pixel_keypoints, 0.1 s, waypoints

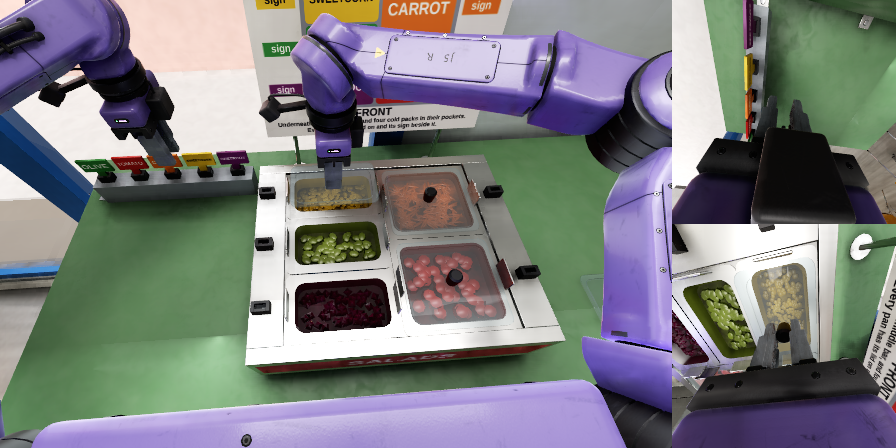R -6 -84 548, 1 53 85, -7 -84 53, 21. L -291 -123 535, 0 52 85, 7 85 -52, 21. Base. Head -4 58. Camera 1361, 0 -53 -85

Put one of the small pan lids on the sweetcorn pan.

R496347506497434515496421495 L291300499328405499333379499 B501500500 E499495
